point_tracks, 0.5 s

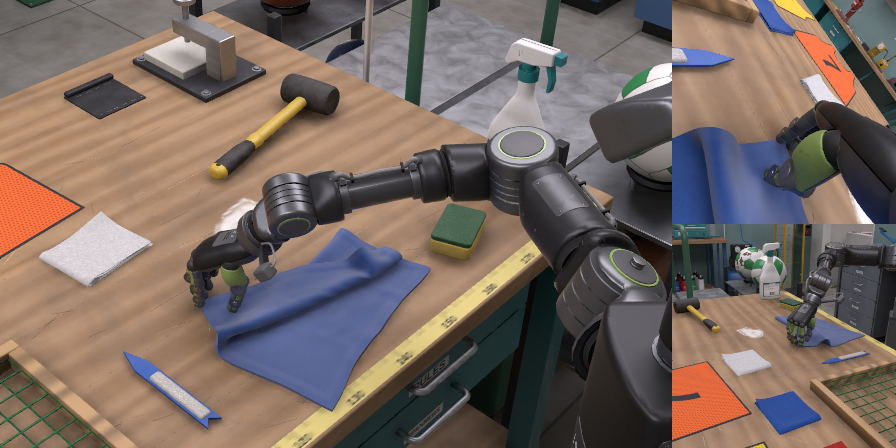R -171 107 1432, -2 79 61, -95 -21 25, 32, tips 16 25 113, 24 72 114, 6 75 114, -11 75 112, -28 73 99. Camera 977, 2 -79 -61
0: (210.3, 232.1, 1.359)
1: (231.8, 302.6, 1.426)
2: (198.1, 294.1, 1.439)
3: (0.016, 0.025, 0.113)
4: (0.024, 0.072, 0.114)
5: (0.006, 0.075, 0.114)
6: (-0.011, 0.075, 0.112)
7: (-0.028, 0.073, 0.099)

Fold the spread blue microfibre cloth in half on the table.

0: (211.9, 235.0, 1.362)
1: (231.5, 304.7, 1.430)
2: (201.7, 297.1, 1.441)
3: (0.017, 0.031, 0.113)
4: (0.024, 0.068, 0.114)
5: (0.006, 0.074, 0.114)
6: (-0.011, 0.068, 0.111)
7: (-0.028, 0.069, 0.099)
